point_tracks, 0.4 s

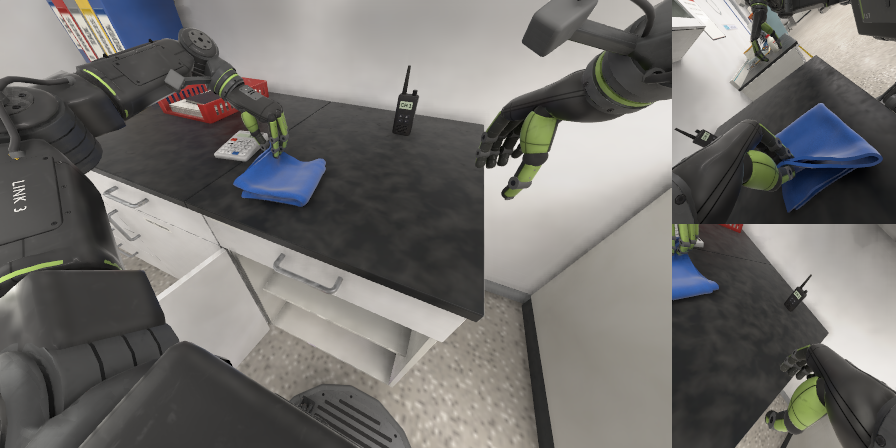R 235 -74 327, -1 70 71, 5 -71 70, 62, tips 15 8 124, 21 85 126, 4 85 125, -13 86 122, -27 88 109. L -147 -172 530, 15 73 67, -95 -8 29, 1, tips 15 -36 125, 22 -53 126, 4 -52 127, -13 -47 122, -28 -49 109. Camera 1195, 0 -70 -71
0: (553.8, 76.5, 0.241)
1: (509.9, 189.6, 0.298)
2: (484.2, 158.1, 0.355)
3: (0.015, 0.008, 0.124)
4: (0.021, 0.085, 0.126)
5: (0.004, 0.085, 0.125)
6: (-0.013, 0.086, 0.122)
7: (-0.027, 0.088, 0.109)
10: (252.8, 93.5, 0.449)
11: (268.8, 150.2, 0.533)
12: (276.7, 150.0, 0.526)
13: (0.015, -0.036, 0.125)
14: (0.022, -0.053, 0.126)
15: (0.004, -0.052, 0.127)
16: (-0.013, -0.047, 0.122)
17: (-0.028, -0.049, 0.109)

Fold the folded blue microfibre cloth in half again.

0: (553.9, 76.6, 0.241)
1: (509.9, 189.7, 0.298)
2: (484.3, 158.1, 0.356)
6: (-0.013, 0.087, 0.122)
7: (-0.027, 0.088, 0.110)
10: (253.1, 85.2, 0.437)
11: (272.1, 144.7, 0.519)
12: (279.6, 144.0, 0.512)
13: (0.019, -0.070, 0.110)
14: (0.019, -0.034, 0.118)
15: (0.005, -0.041, 0.121)
